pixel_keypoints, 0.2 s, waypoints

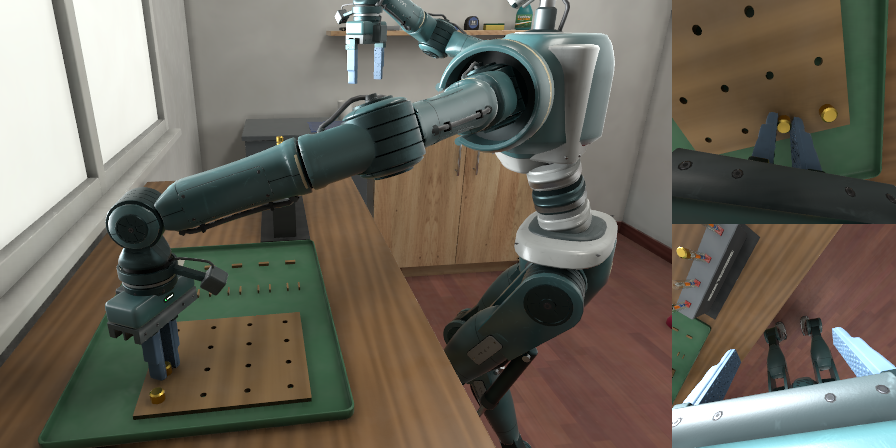R 72 -353 1162, 0 93 38, 55 -32 77, 110. L -229 186 649, 0 93 38, -35 35 -87, 17. Base. Camera 442, 0 -93 -38

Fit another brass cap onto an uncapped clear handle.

L315582496321710501335690491
